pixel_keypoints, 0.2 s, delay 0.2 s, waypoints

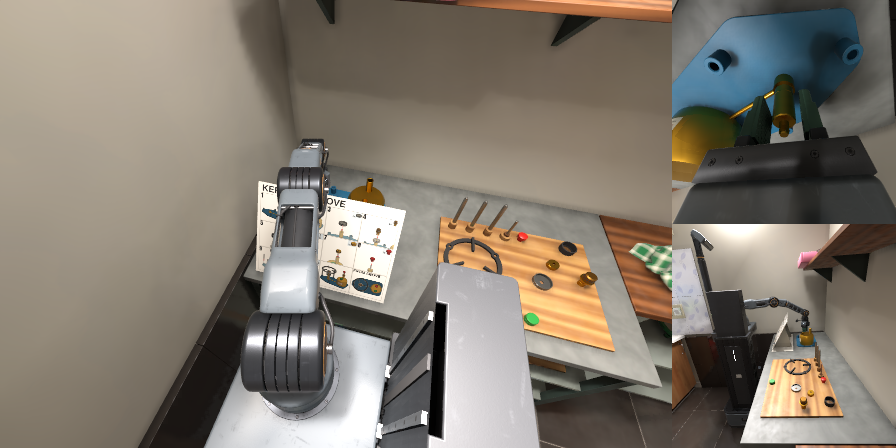R -72 -119 1053, 0 62 79, -75 -52 41, 36. Base. Head -75 52. Camera 835, 0 -61 -79

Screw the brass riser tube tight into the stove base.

R478413500487454505473448495 B500500500 E505501
